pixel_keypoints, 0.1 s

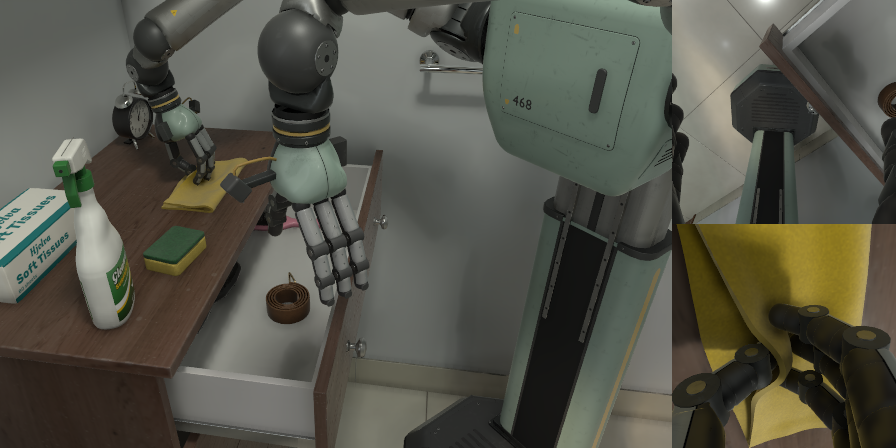R -282 -106 1171, 32 83 45, 93 -18 -32, 0, tips 0 -7 145, 23 0 145, 0 11 149, -23 -2 145. L -34 33 662, 1 85 53, -58 -43 69, 126, tips 0 76 145, 23 -74 147, 0 -74 147, -23 -74 147. Camera 739, -1 -85 -53

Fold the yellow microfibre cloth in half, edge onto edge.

R337344501358423500365421502t500510496i500500500m500488496r500500500 L467403500439501500507587500
